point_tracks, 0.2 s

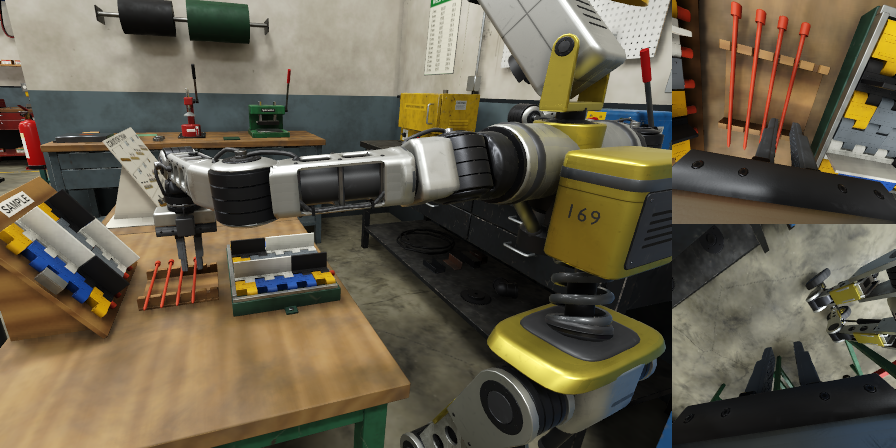R 460 -67 976, -2 94 34, 2 34 -94, 28. L -298 82 766, -1 94 34, 95 -9 29, 18. Base. Camera 412, 2 -94 -34
0: (517.2, 152.2, 0.935)
1: (504.6, 195.3, 0.998)
2: (513.0, 200.3, 0.953)
10: (184.2, 207.3, 0.726)
11: (201.0, 261.4, 0.772)
12: (181.5, 263.6, 0.761)
base: (0.000, 0.000, 0.000)

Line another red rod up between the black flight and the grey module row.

10: (184.4, 213.2, 0.728)
11: (201.1, 266.6, 0.775)
12: (181.7, 268.9, 0.764)
